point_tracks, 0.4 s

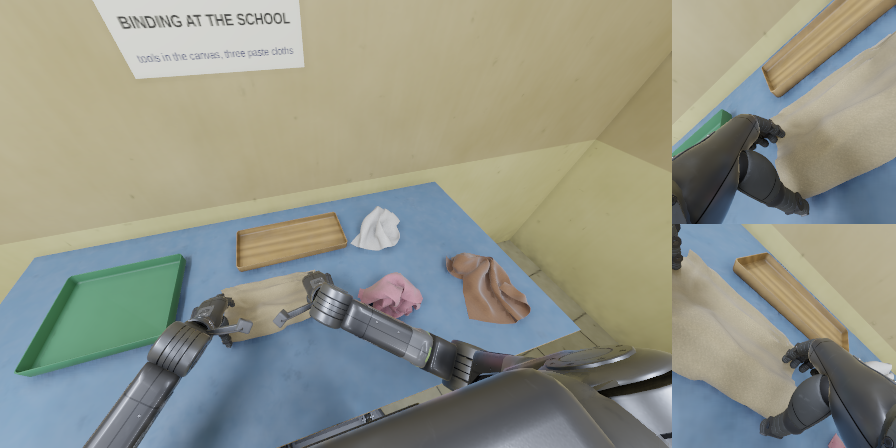R -64 219 664, -1 66 75, -36 -71 61, 83, tips 15 -1 125, 21 96 126, 4 96 125, -13 97 121, -27 93 108. L -287 265 617, -1 66 75, 27 73 -63, 89, tips 15 5 125, 21 -99 126, 4 -99 125, -13 -99 121, -27 -97 106. Base. Camera 664, 0 -69 -72
0: (310.2, 279.0, 0.573)
1: (318.6, 315.6, 0.632)
2: (307.9, 283.3, 0.695)
3: (0.015, -0.001, 0.125)
4: (0.021, 0.096, 0.126)
5: (0.004, 0.096, 0.125)
6: (-0.013, 0.097, 0.121)
7: (-0.027, 0.093, 0.108)
10: (210.3, 304.4, 0.526)
11: (227.6, 343.3, 0.582)
12: (228.5, 302.5, 0.651)
13: (0.015, 0.005, 0.125)
14: (0.021, -0.099, 0.126)
15: (0.004, -0.099, 0.125)
16: (-0.013, -0.099, 0.121)
17: (-0.027, -0.097, 0.106)
base: (0.000, 0.000, 0.000)

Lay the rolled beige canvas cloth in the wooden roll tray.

0: (310.7, 283.3, 0.586)
1: (318.9, 318.9, 0.645)
2: (308.3, 286.4, 0.708)
3: (0.015, -0.003, 0.125)
5: (0.005, 0.096, 0.125)
6: (-0.013, 0.096, 0.121)
7: (-0.028, 0.097, 0.106)
10: (213.6, 308.4, 0.540)
11: (230.1, 346.0, 0.596)
12: (230.6, 305.8, 0.665)
17: (-0.028, -0.098, 0.105)
